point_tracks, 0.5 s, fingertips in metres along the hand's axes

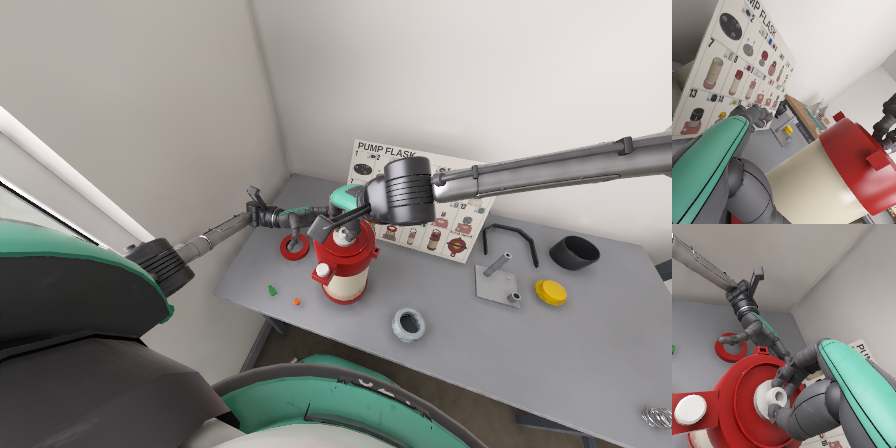R 18 13 455, 0 59 80, -47 -71 52, 14, tips 15 30 124, 24 61 126, 6 58 126, -11 43 56, -22 41 51. L -44 26 602, 60 61 -51, -80 50 -35, 96, tips 15 36 106, 21 -130 107, 4 -130 108, -13 -130 105, -30 -123 85. Base. Head 19 48. Camera 1344, -2 -62 -79
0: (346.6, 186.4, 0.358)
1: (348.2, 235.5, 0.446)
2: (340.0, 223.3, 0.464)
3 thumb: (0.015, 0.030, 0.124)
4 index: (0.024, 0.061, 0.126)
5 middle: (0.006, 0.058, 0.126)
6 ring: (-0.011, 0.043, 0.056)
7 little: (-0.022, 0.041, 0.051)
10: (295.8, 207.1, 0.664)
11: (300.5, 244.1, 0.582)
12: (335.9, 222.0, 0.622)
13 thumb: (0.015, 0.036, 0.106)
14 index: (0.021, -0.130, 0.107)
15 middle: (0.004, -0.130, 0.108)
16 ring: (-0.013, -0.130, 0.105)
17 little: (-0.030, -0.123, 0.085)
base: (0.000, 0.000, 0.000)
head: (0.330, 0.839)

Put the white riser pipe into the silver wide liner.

0: (347.0, 184.5, 0.355)
1: (346.8, 231.7, 0.446)
2: (342.0, 224.5, 0.457)
3 thumb: (0.018, 0.052, 0.116)
4 index: (0.021, 0.045, 0.121)
5 middle: (0.006, 0.050, 0.122)
7 little: (-0.022, 0.041, 0.052)
10: (295.8, 207.0, 0.664)
11: (300.5, 243.9, 0.583)
12: (335.9, 221.8, 0.623)
17 little: (-0.031, -0.125, 0.083)
